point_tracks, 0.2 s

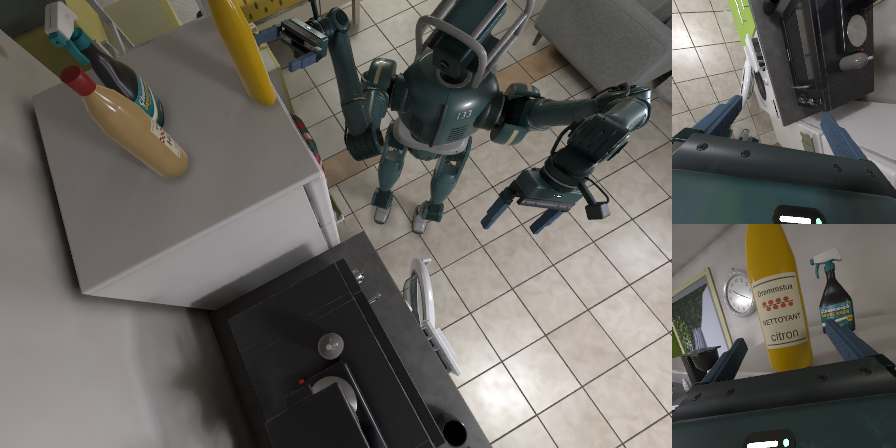R -138 -381 715, -64 59 -49, -75 -60 26, 110. L 360 1 655, -24 65 73, -97 -9 -24, 110. Camera 1215, -7 -31 -95
0: (309.5, 35.3, 0.774)
1: (293.8, 65.8, 0.698)
2: (252.8, 38.5, 0.732)
10: (554.7, 179.9, 0.568)
11: (484.2, 220.8, 0.639)
12: (537.7, 226.5, 0.670)

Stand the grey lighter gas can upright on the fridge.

0: (317.3, 37.9, 0.763)
1: (299.7, 65.5, 0.684)
2: (261.2, 43.8, 0.725)
